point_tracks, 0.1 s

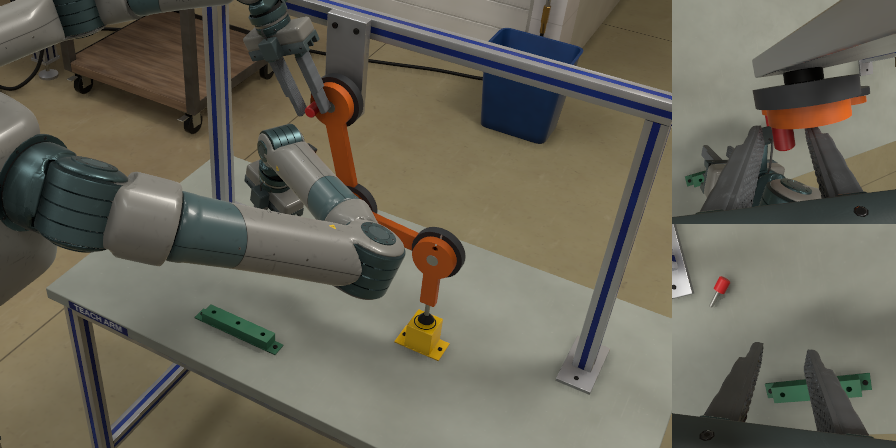R -140 27 1785, -16 65 75, 62 66 -44, 44. L -45 -219 1646, 39 78 49, 80 -2 -60, 43. Camera 1299, 4 -79 -61
0: (272.2, 196.5, 1.695)
1: (256.7, 225.7, 1.799)
2: (275.3, 246.8, 1.771)
10: (284.4, 48.9, 1.588)
11: (324.6, 103.7, 1.627)
12: (297.9, 107.2, 1.665)

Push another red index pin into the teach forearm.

0: (263.7, 195.7, 1.765)
1: (246.6, 227.2, 1.862)
2: (261.6, 247.9, 1.829)
10: (282.2, 47.1, 1.583)
11: (322.8, 101.8, 1.623)
12: (295.9, 105.5, 1.661)
